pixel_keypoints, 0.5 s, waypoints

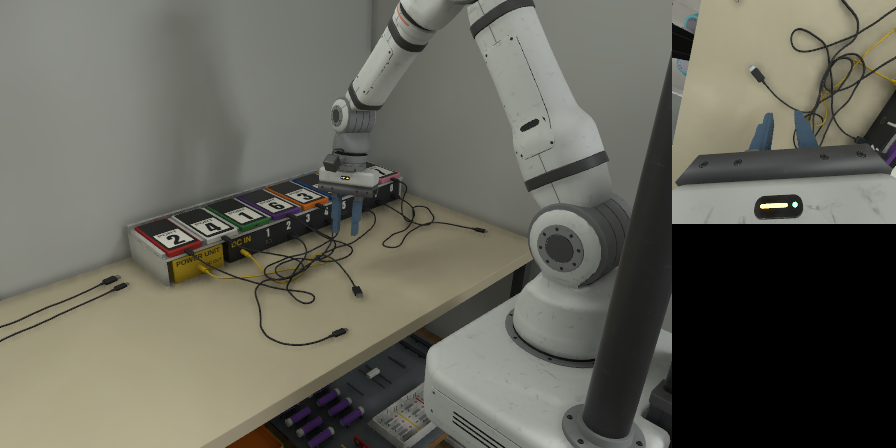R 19 7 1142, -6 96 27, -94 -14 30, 28. Base. Camera 600, 0 -90 -43

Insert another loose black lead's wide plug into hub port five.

R516465467530553476505554458
